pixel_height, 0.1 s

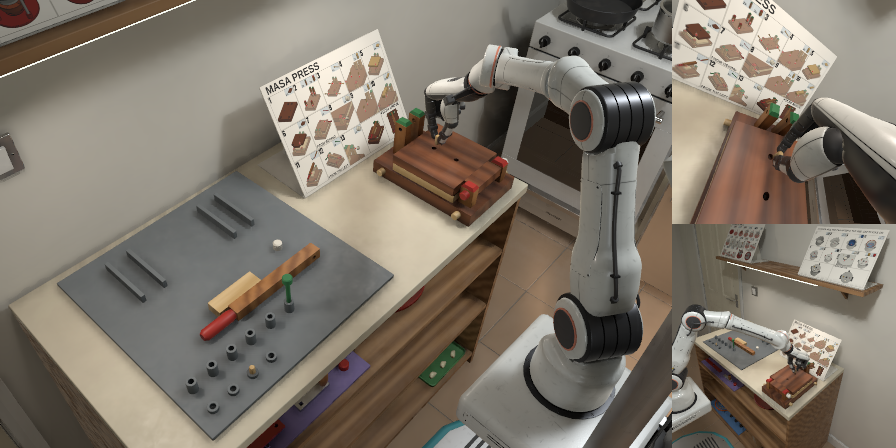R 267 941 1267, 0 100 0, -50 0 87, 0, tips 21 52 176, 23 78 178, 9 64 89, -14 60 80, -31 59 73. Base. Camera 1070, 0 71 71, 100 -1 0

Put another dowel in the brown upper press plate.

R437133131500500500500t504522493i504477491m500500500r500500500l501499501 B500500500
